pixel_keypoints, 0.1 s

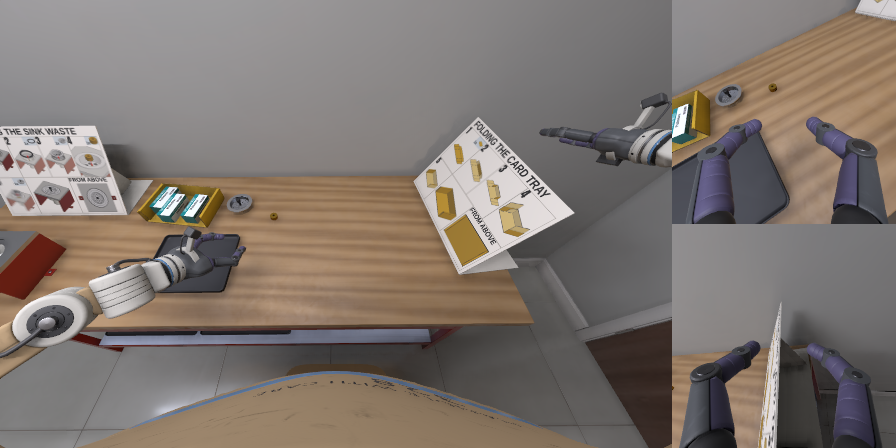R 530 -210 555, -24 -45 86, 94 12 32, 55, tips 0 -36 146, 0 35 147. L -272 51 593, 31 -24 92, 88 45 -18, 52, tips 0 34 146, 0 -34 147. Base. Head 0 52. Camera 648, 0 -62 -79

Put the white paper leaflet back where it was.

R783379497709362497728373497t500500500i500501500 L351555499403537500384519498t500500500i500500500 B504492508
